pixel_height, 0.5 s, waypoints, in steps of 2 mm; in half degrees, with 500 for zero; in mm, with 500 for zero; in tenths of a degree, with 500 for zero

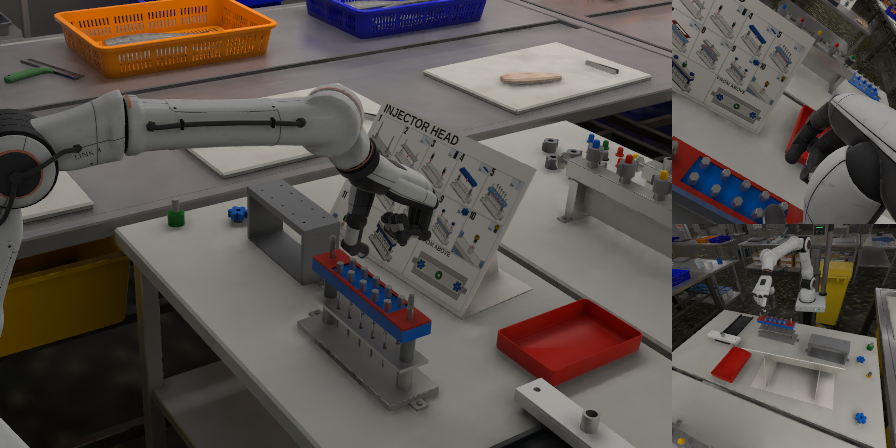R 102 735 1336, -3 100 6, 84 -1 55, 34, tips 22 28 162, 22 105 163, 9 62 105, -14 57 94, -30 56 84. Base. Camera 1811, 2 46 89, 100 -4 0

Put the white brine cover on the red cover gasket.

R461307535493500497499t500500500i500500500m500500500r500500500l500500500 B500500500
